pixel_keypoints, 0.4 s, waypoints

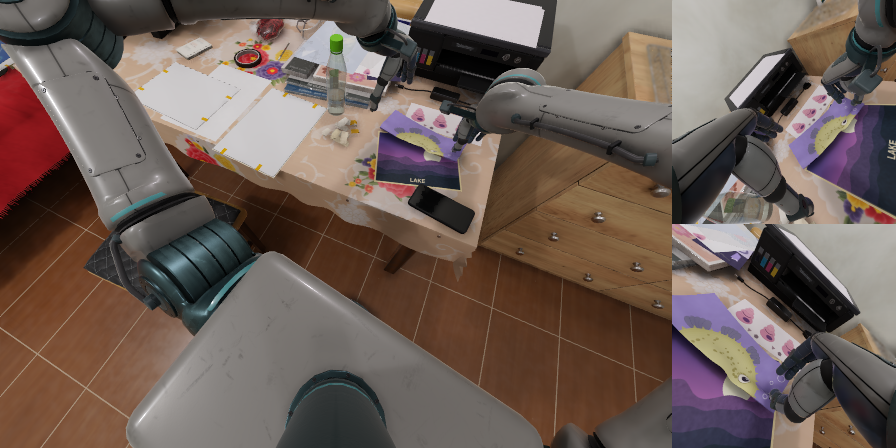R 310 -208 593, 0 41 91, 43 -82 37, 22, tips 15 28 120, 21 64 123, 4 67 122, -13 69 120, -28 71 108. L 122 -289 505, 3 41 91, -70 66 -27, 93, tips 15 10 122, 21 -103 119, 4 -105 123, -12 -106 120, -28 -102 98. Camera 1265, 0 -42 -91

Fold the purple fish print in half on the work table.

R647314499618387497622367502t499496502i500506501m500504501r500502500l500502500 L568203499t500500500i500500500m500499500r499500499l500501500
